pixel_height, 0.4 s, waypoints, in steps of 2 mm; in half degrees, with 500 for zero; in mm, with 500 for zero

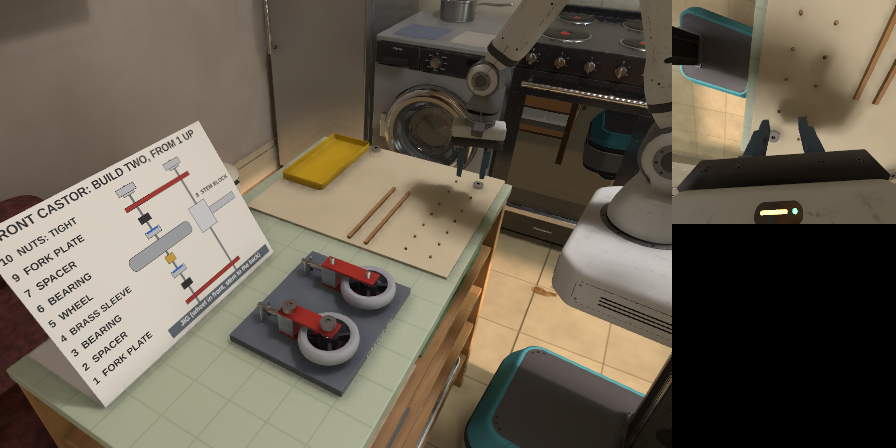R 308 571 983, 0 100 0, -97 0 23, 40. Camera 1453, 0 59 81, 100 1 0

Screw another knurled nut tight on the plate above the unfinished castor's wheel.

R481168432501489500500
